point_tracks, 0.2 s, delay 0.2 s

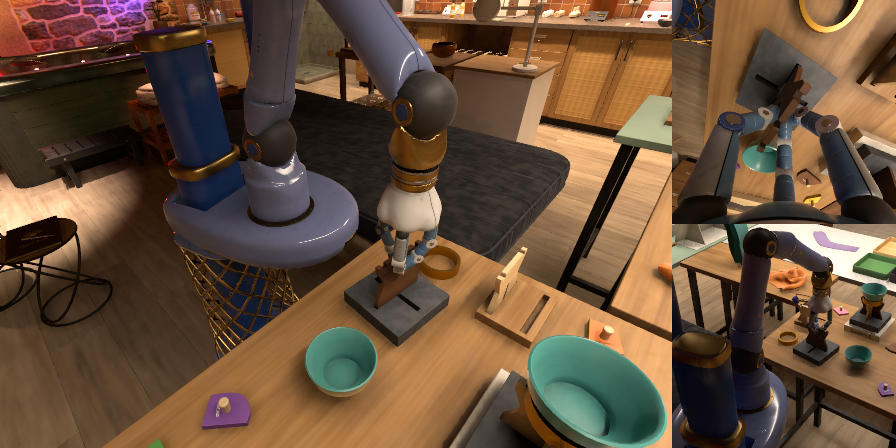R 105 61 561, 1 79 62, 64 47 -61, 2, tips 0 -13 146, 5 4 145, -6 4 145. Base. Camera 488, -5 -81 -59
0: (409.6, 198.6, 0.487)
1: (395.8, 257.2, 0.567)
2: (406.0, 264.4, 0.554)
3: (0.000, -0.013, 0.146)
4: (0.005, 0.004, 0.145)
5: (-0.006, 0.004, 0.145)
base: (0.000, 0.000, 0.000)

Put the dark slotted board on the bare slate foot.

0: (409.4, 198.9, 0.489)
1: (395.4, 257.2, 0.570)
2: (406.1, 264.7, 0.556)
3: (0.000, 0.003, 0.138)
4: (-0.012, -0.007, 0.132)
5: (0.010, -0.006, 0.133)
